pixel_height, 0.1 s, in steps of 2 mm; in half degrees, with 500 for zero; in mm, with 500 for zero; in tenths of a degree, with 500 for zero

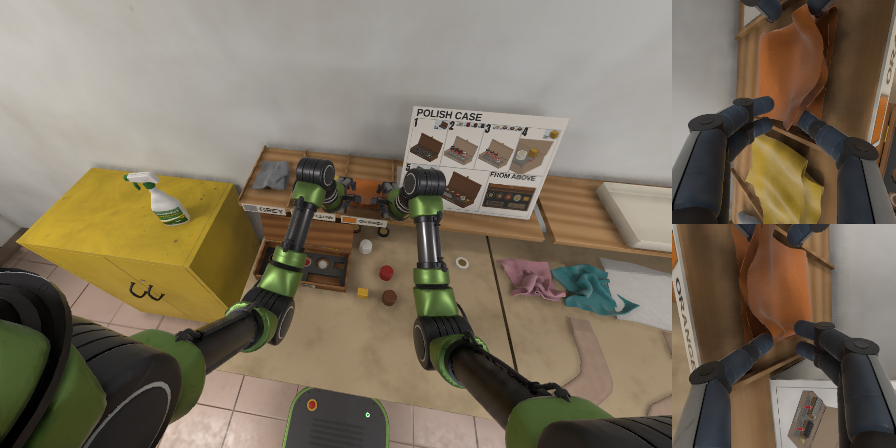R 148 637 575, -23 59 77, 9 -78 62, 20, tips 0 -19 145, 12 18 146, -12 18 146. L 43 637 592, 44 59 67, -9 78 -62, 20, tips 0 19 145, 12 -18 146, -12 -18 146. Base. Camera 1811, 0 81 59, 100 0 0

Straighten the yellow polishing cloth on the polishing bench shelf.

R384202590503500500499t500500500i500501500m500500500 L345198591504501499501t500500500i500500500m500499500 B500500500
